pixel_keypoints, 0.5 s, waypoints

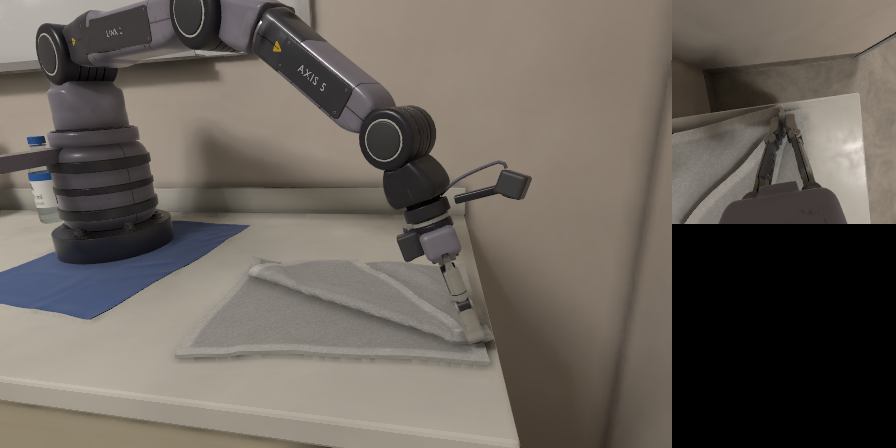R 135 99 419, 37 93 5, -12 10 -99, 4. Camera 252, -5 -96 -29

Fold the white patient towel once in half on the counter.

R588483478627639508637666439
